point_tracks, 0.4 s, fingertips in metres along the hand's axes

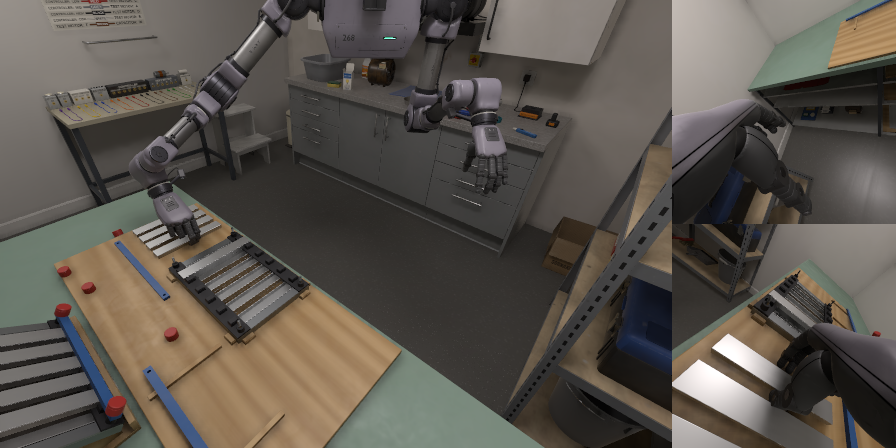R -433 36 958, -1 80 60, 75 41 -53, 33, tips 15 22 124, 23 71 125, 5 71 126, -11 40 66, -27 38 60. L 377 -126 887, -2 80 60, -6 -60 80, 96, tips 15 12 123, 26 -105 124, 5 -106 125, -16 -106 122, -40 -102 103. Base. Camera 634, 2 -80 -60
0: (177.3, 201.1, 0.887)
1: (184.1, 231.5, 0.972)
2: (193.2, 239.2, 0.944)
3 thumb: (0.015, 0.022, 0.124)
4 index: (0.023, 0.071, 0.125)
5 middle: (0.005, 0.071, 0.126)
6 ring: (-0.011, 0.040, 0.066)
7 little: (-0.027, 0.038, 0.060)
10: (485.7, 134.8, 0.816)
11: (464.7, 167.4, 0.934)
12: (481.8, 187.9, 0.841)
13 thumb: (0.015, 0.012, 0.123)
14 index: (0.026, -0.105, 0.124)
15 middle: (0.005, -0.106, 0.125)
16 ring: (-0.016, -0.106, 0.122)
17 little: (-0.040, -0.102, 0.103)
base: (0.000, 0.000, 0.000)

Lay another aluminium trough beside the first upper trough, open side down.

0: (177.4, 201.1, 0.887)
1: (185.9, 233.0, 0.967)
2: (191.5, 237.6, 0.950)
3 thumb: (0.015, 0.026, 0.124)
4 index: (0.022, 0.064, 0.125)
5 middle: (0.005, 0.065, 0.126)
6 ring: (-0.011, 0.040, 0.065)
7 little: (-0.027, 0.037, 0.060)
